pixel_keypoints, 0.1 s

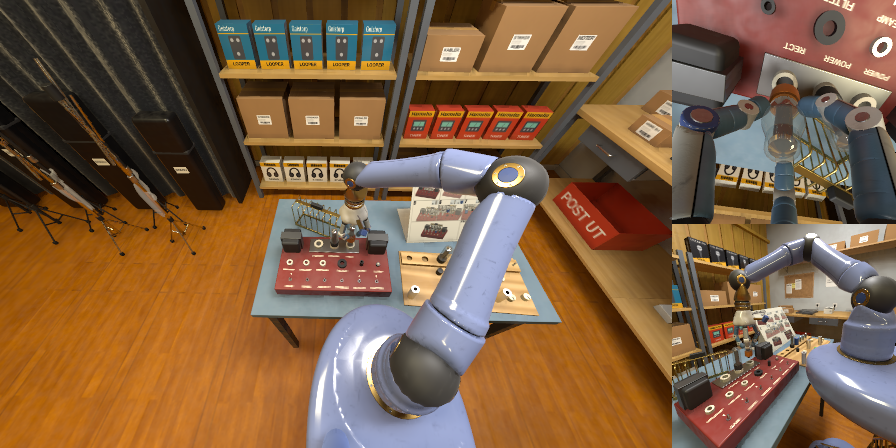R 55 28 789, 0 62 79, -97 -20 16, 29, tips 0 -23 146, 20 11 146, -18 11 146. Base. Head 0 52. Camera 792, 0 -61 -79

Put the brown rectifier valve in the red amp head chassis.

R517479504519513506510510503t500516492i479488488m521488489 B500500500
